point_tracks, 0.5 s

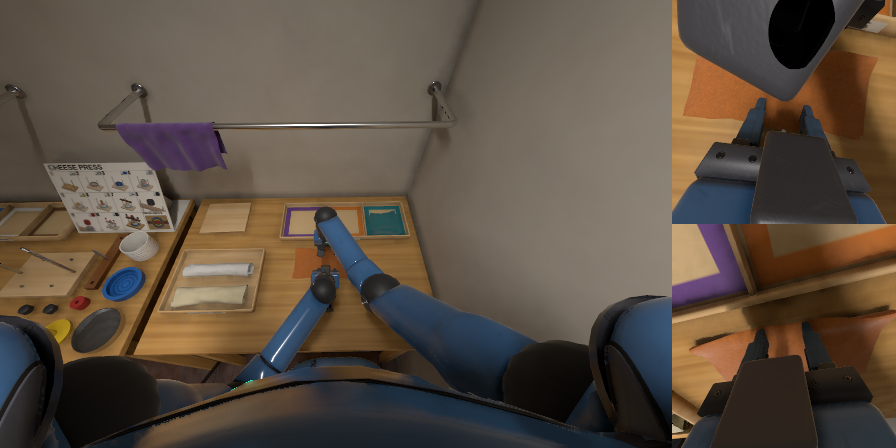R -34 110 936, 0 59 81, 100 1 -1, 49. L -35 186 872, 1 -3 100, 100 2 -1, 50. Base. Camera 832, 0 -59 -81
0: (325.8, 233.6, 0.839)
1: (318.4, 249.5, 0.936)
2: (335.1, 249.7, 0.935)
10: (324.1, 280.0, 0.752)
11: (334.8, 271.4, 0.872)
12: (316.9, 271.0, 0.872)
base: (0.000, 0.000, 0.000)

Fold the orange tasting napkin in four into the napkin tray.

0: (327.7, 234.0, 0.841)
1: (322.5, 249.8, 0.938)
2: (334.4, 250.0, 0.937)
10: (326.1, 280.3, 0.753)
11: (334.0, 271.8, 0.873)
12: (321.2, 271.5, 0.874)
